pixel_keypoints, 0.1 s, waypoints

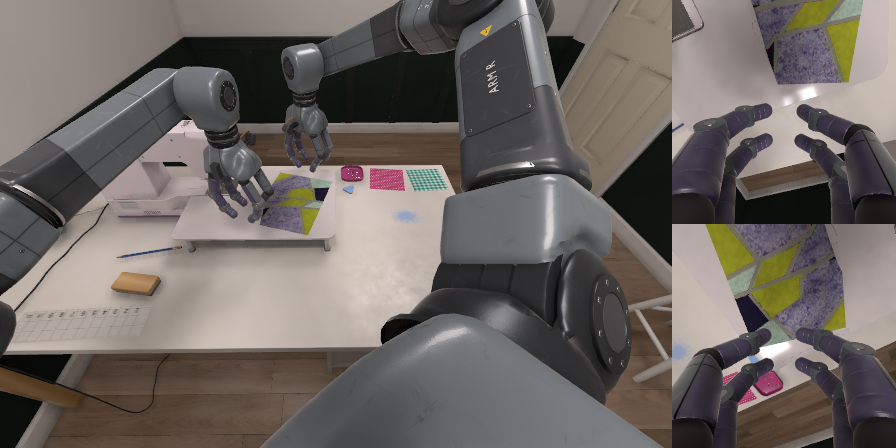R -81 -192 835, 0 68 73, -88 -35 33, 30, tips 22 -25 176, 22 24 176, -22 24 176, -22 -24 176. L -214 -38 656, 0 69 72, 95 23 -23, 30, tips 22 25 176, 22 -24 176, -22 -24 176, -22 24 176. Camera 1380, 0 -68 -73

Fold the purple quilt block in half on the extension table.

R470349500479407502467403498t500500500i500500500m500501500r500500500 L414412570434477558416466567i500500500m500500500r500500500
